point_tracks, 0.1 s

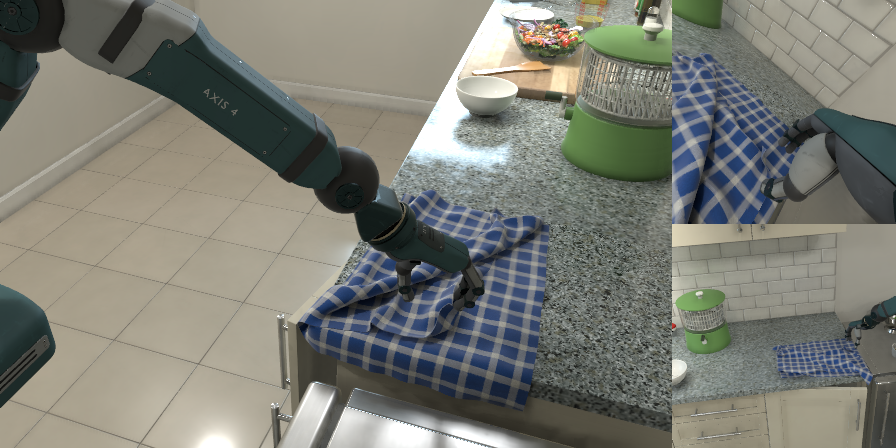R 133 96 840, 4 73 68, 99 4 -11, 52, tips 15 13 124, 21 80 125, 4 80 125. Camera 1523, 1 -84 -55
0: (440.1, 229.9, 0.759)
1: (406.6, 292.4, 0.844)
2: (460.3, 295.4, 0.836)
3: (0.015, 0.013, 0.124)
4: (0.021, 0.080, 0.125)
5: (0.004, 0.080, 0.125)

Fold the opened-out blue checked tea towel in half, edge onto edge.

0: (440.8, 231.7, 0.758)
1: (409.6, 292.7, 0.845)
2: (458.7, 296.1, 0.837)
3: (0.015, 0.019, 0.124)
4: (0.021, 0.076, 0.125)
5: (0.004, 0.078, 0.124)
